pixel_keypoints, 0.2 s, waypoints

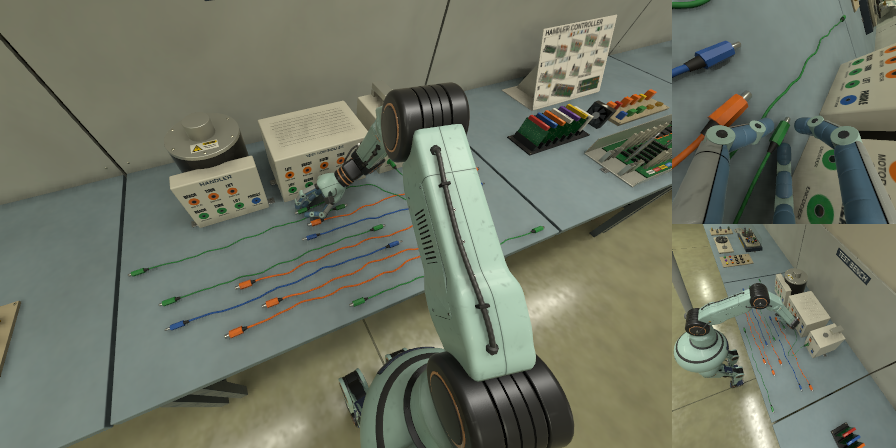R -100 -51 826, -76 53 38, -54 -84 10, 28, tips 0 -22 146, 19 11 147, -19 11 146. Base. Head -22 55. Camera 670, 0 -57 -82

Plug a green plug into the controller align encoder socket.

R496442502471483503465467501t500504500i496497500m504498500 B500500500
